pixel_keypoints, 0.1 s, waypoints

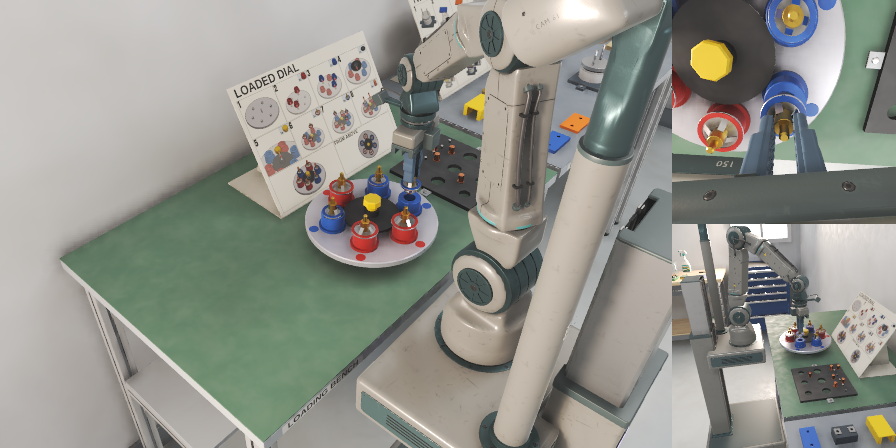R 155 -103 1269, 0 77 64, 55 -54 64, 15. Base. Camera 885, 0 -76 -64

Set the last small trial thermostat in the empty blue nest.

R579350503572429507577422500 B500500500
